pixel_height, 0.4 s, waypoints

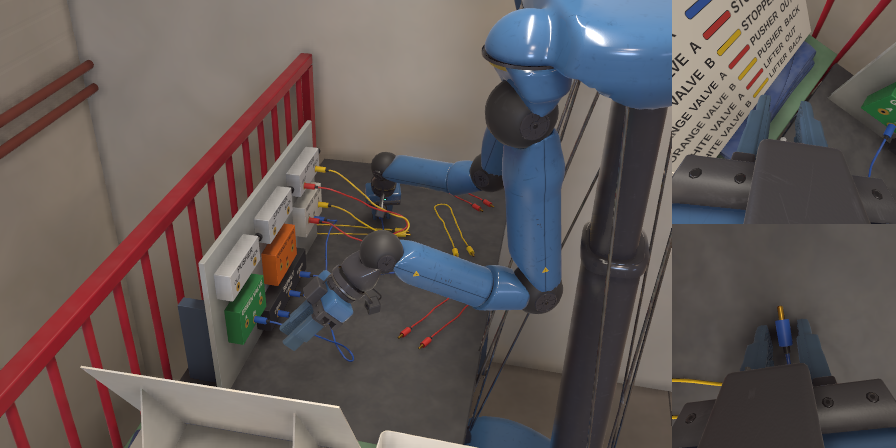R 97 1140 1888, -2 90 43, 100 0 5, 28. L -106 884 1054, -72 67 -15, -21 0 98, 28. Base. Camera 1157, -2 53 85, 100 3 0

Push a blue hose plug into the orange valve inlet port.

R381212017500500500472 L290334273 B500500500
